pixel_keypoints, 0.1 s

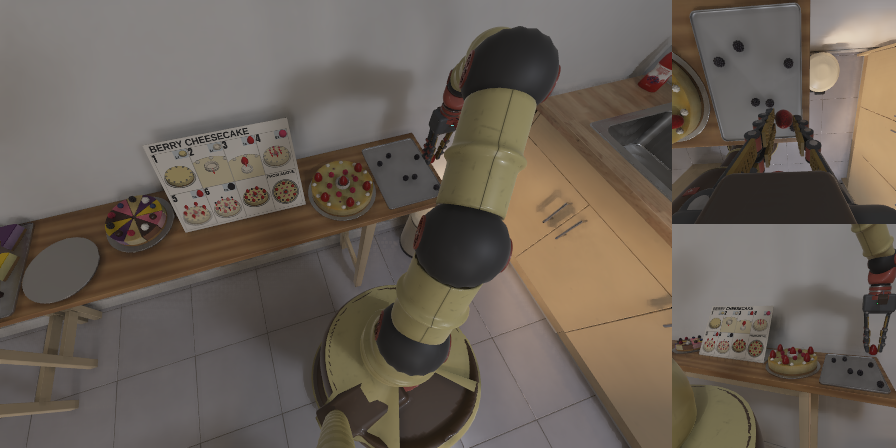R 331 -236 977, 0 49 87, 96 -24 14, 29. Base. Camera 865, 0 -49 -87

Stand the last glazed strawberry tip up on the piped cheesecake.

R592350491576394493587391491 B500500500
